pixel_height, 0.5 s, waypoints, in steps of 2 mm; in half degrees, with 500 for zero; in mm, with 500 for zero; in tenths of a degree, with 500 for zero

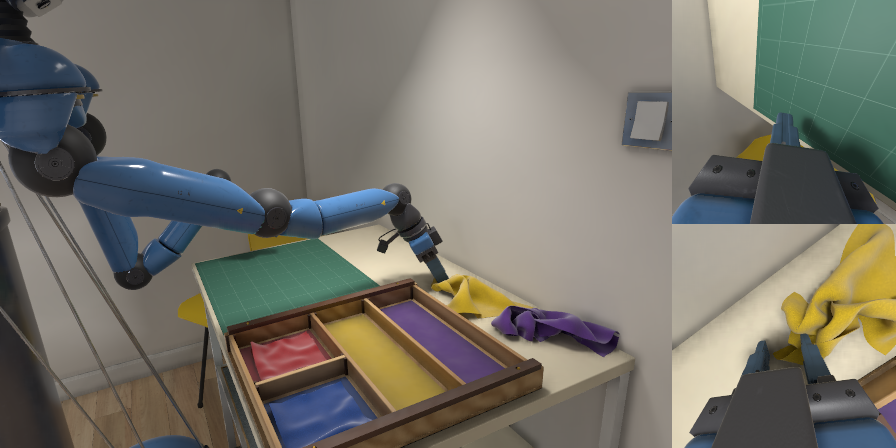R 225 474 1021, 47 88 -1, -2 0 -100, 46. L -211 423 1280, 59 77 25, -70 64 -30, 0. Base. Camera 1286, -2 31 95, 100 7 0

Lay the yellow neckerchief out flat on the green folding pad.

R439276403 L273231431 B500500500
